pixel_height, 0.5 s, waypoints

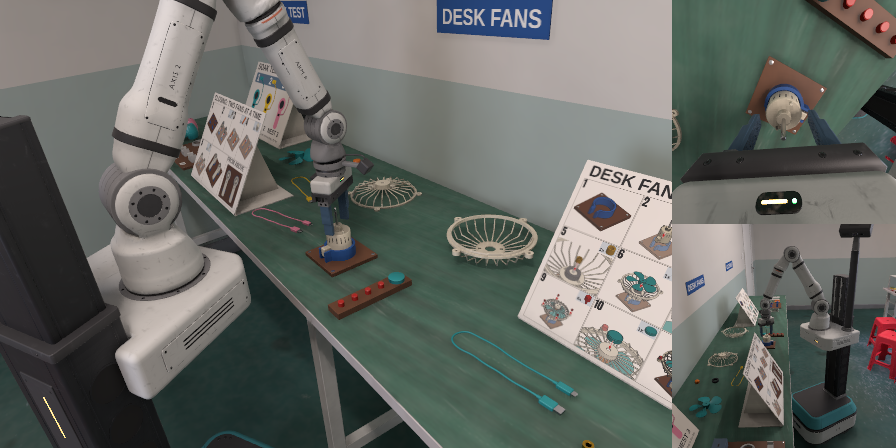R -52 510 984, 0 100 1, -44 1 -90, 68. Base. Camera 603, -5 46 88, 99 11 0

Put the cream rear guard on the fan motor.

R383205124500513500488 B500500500
